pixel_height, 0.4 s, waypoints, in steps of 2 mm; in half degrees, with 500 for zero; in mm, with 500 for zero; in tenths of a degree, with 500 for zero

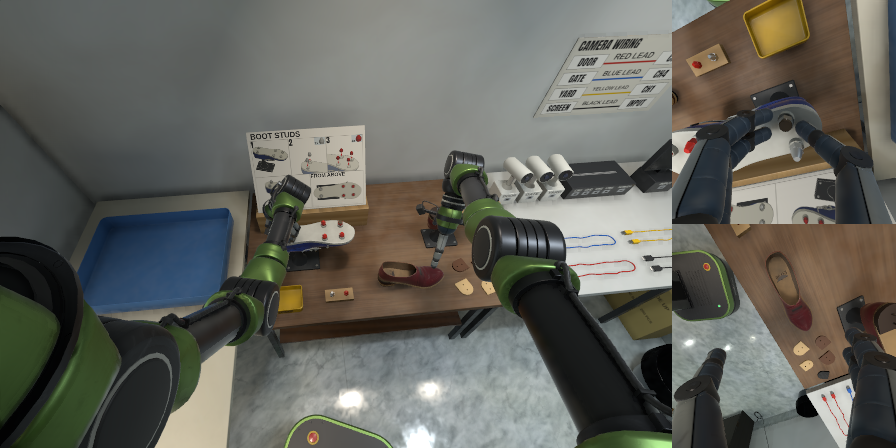R 291 752 503, 0 100 0, 28 0 96, 126, tips 0 -75 146, 12 74 147, -12 74 147. L -169 847 591, 6 100 -2, -94 6 33, 25, tips 0 21 146, 12 -20 147, -12 -21 146. Base. Camera 1817, 0 80 60, 100 0 0

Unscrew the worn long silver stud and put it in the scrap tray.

R436241532 L283236483503615503499t500500500i500500500m500500500 B500500500
